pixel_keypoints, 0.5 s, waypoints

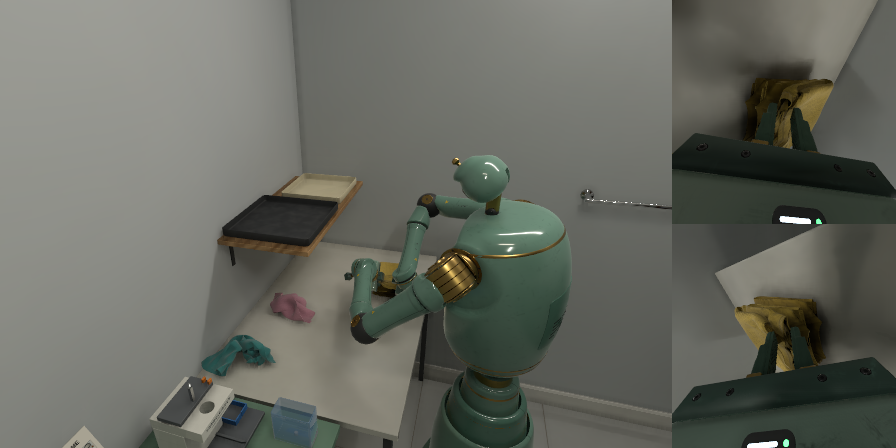R 267 240 1648, 12 28 95, -25 94 -24, 20. L 168 228 1680, 33 32 89, 16 -95 28, 21. Base. Camera 1010, -3 -90 -43

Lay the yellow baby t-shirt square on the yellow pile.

R566583483 L532574484540576485539591485 B500500500
